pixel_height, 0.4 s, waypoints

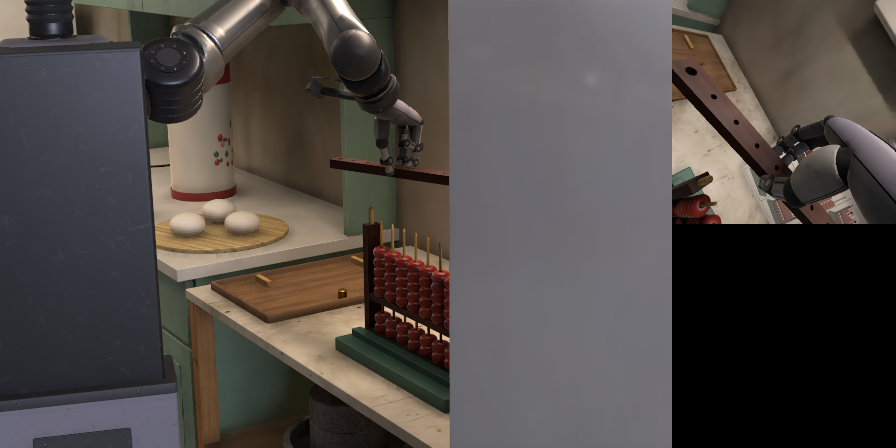R 81 341 1635, 1 100 0, 68 -1 73, 19, tips 13 24 104, 20 55 105, 4 55 105, -8 37 47. Base. Camera 628, -1 25 97, 100 3 0

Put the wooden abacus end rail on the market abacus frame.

R412185278500530499485t502522492i499490497m500488495r500500500 B500500500
